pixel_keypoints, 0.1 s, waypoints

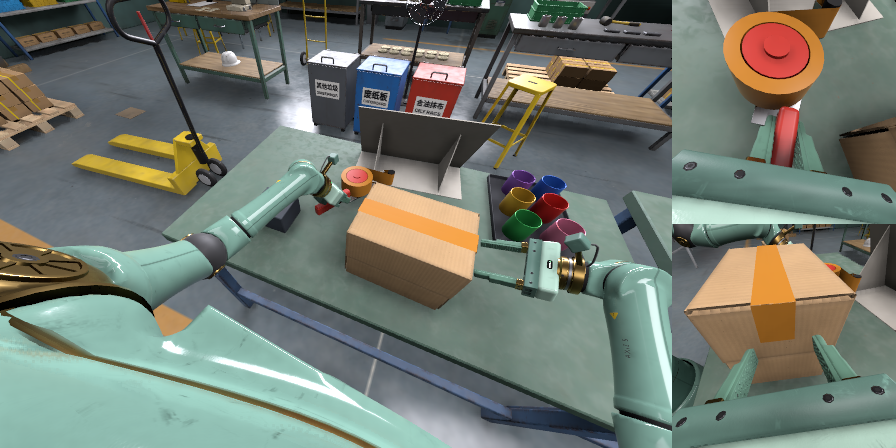R 336 78 510, -78 -13 62, 45 -79 41, 70. L 26 -89 747, 53 15 84, 61 62 -50, 22. Base. Head 26 52. Camera 1358, 0 -62 -79

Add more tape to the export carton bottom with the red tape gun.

R715574514641581509647529509 L485444498509461505505456490 B500500500 E498500
